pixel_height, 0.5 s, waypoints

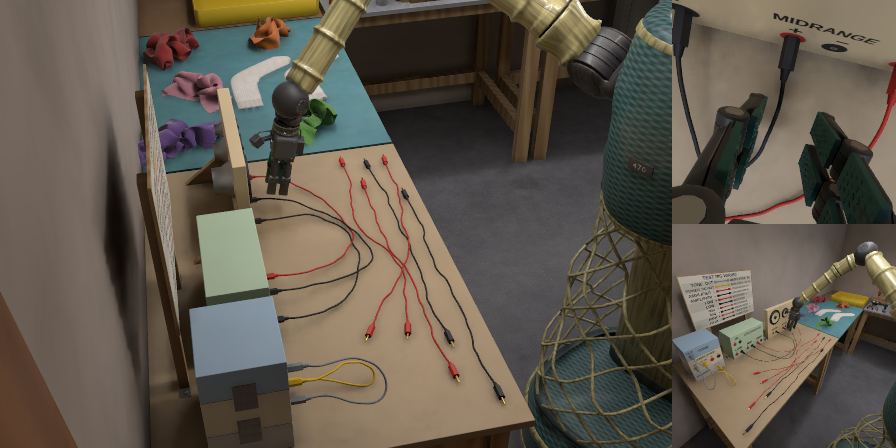R -182 1122 1710, -21 98 -2, -13 -1 99, 40. Base. Camera 1193, -2 59 81, 100 3 0

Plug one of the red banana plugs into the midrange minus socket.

R315161095497559478500 B500500500
